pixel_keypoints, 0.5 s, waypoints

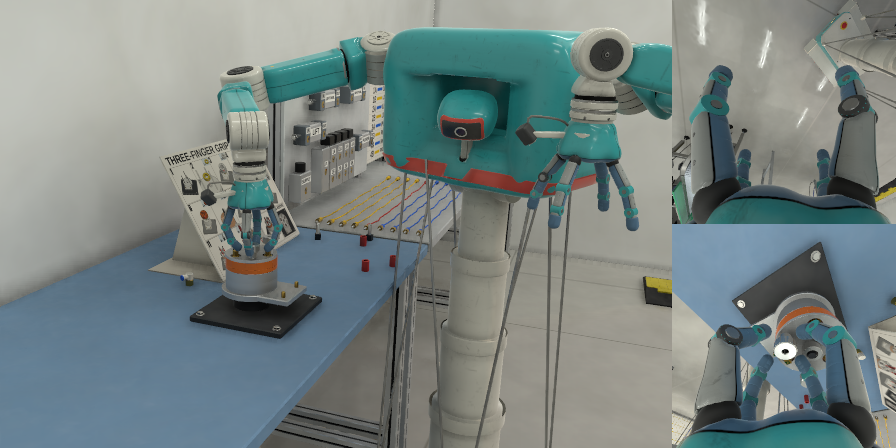R -155 39 1310, 1 96 28, 10 -28 95, 42, tips 0 -27 123, 27 0 123, 0 28 123, -27 0 123. L 340 -17 980, -3 96 26, -71 -21 68, 126, tips 0 73 123, 73 0 123, 0 -73 123, -73 0 123. Base. Camera 536, 3 -96 -26

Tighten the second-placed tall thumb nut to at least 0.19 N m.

R414436500414537503420523497t500504500i496500500m500496500r505500500 B500500500
